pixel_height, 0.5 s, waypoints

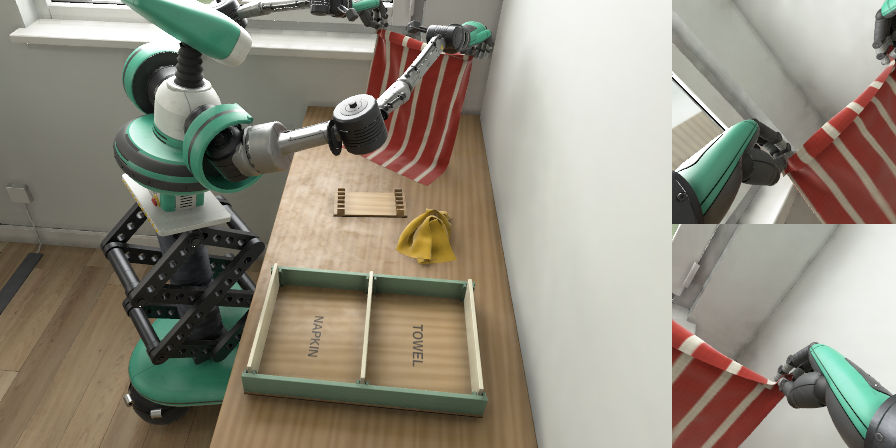R 357 622 1392, 33 85 40, 55 -52 66, 0, tips 16 53 120, 24 58 126, 3 52 124, -12 51 122, -27 53 110. L 128 622 1562, 43 85 29, -71 52 -48, 0, tips 12 -53 119, 24 -54 125, 3 -60 126, -13 -52 122, -28 -53 109. Base. Camera 975, 0 66 75, 100 0 0

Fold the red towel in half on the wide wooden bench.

R473065309502500498500t504525484i495477489m501492496r500501500l499501500 L383037313504497494500t507476484i495518490m501513494r500500500 B500500500
